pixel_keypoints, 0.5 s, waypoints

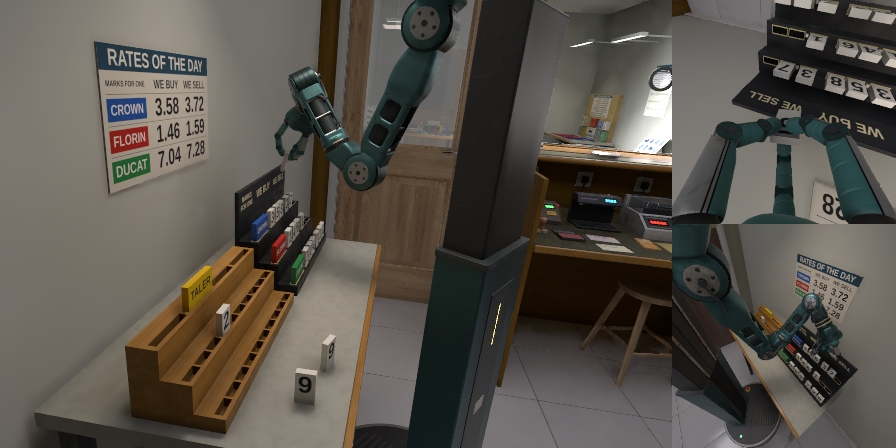R -136 -204 1243, -40 73 56, -51 33 -79, 11, tips 0 -12 150, 10 6 150, -16 9 152. Base. Camera 503, 7 -95 -31

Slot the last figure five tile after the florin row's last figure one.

R481399567475452553471453562t500503499i494497497m511494494 B500500500
